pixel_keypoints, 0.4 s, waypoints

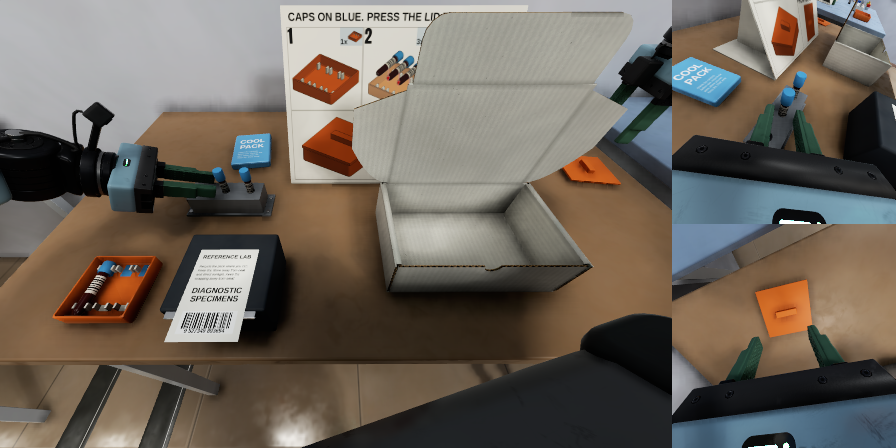R 543 -190 486, 0 64 77, -13 76 -64, 64. L -223 -69 433, 85 3 53, 35 72 -60, 28. Base. Head -15 50. Camera 1151, 0 -64 -77

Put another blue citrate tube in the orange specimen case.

R840247500764338500789371499 L295427525383453522381428521 B499500500 E499500
